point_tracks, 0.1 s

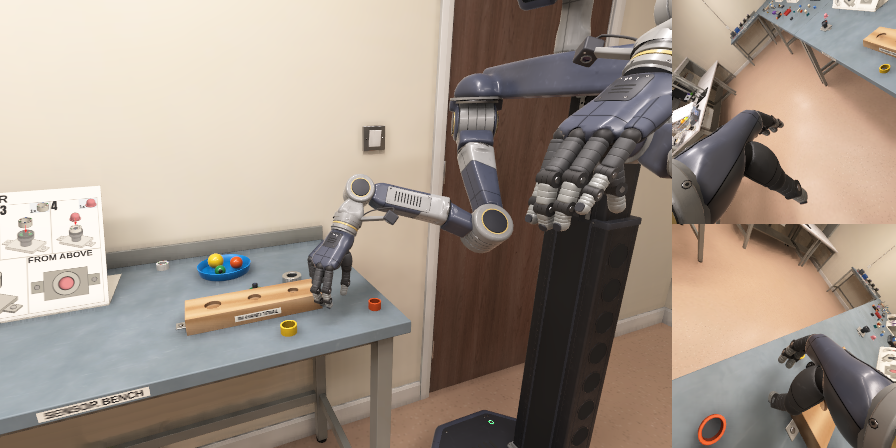R -3 155 817, 2 96 29, -60 24 -76, 47, tips 15 16 124, 24 77 125, 6 77 125, -10 41 66, -21 39 60. L 263 -17 407, 2 96 29, 93 -12 34, 96, tips 15 12 123, 21 -106 124, 4 -106 125, -13 -107 122, -28 -104 102. Base. Camera 439, -2 -96 -29
0: (332.9, 242.2, 0.782)
1: (342.8, 288.7, 0.843)
2: (324.3, 300.5, 0.792)
3: (0.015, 0.016, 0.124)
4: (0.024, 0.077, 0.125)
5: (0.006, 0.077, 0.125)
6: (-0.010, 0.041, 0.066)
7: (-0.021, 0.039, 0.060)
10: (599.5, 89.2, 0.372)
11: (615.7, 201.7, 0.426)
12: (538.4, 213.2, 0.387)
13: (0.015, 0.012, 0.123)
14: (0.021, -0.106, 0.124)
15: (0.004, -0.106, 0.125)
16: (-0.013, -0.107, 0.122)
17: (-0.028, -0.104, 0.102)
base: (0.000, 0.000, 0.000)

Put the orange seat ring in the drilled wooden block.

0: (334.1, 242.2, 0.784)
1: (343.9, 288.5, 0.844)
2: (325.4, 300.4, 0.793)
4: (0.024, 0.078, 0.125)
10: (599.6, 89.2, 0.372)
11: (615.7, 201.7, 0.426)
12: (538.4, 213.3, 0.387)
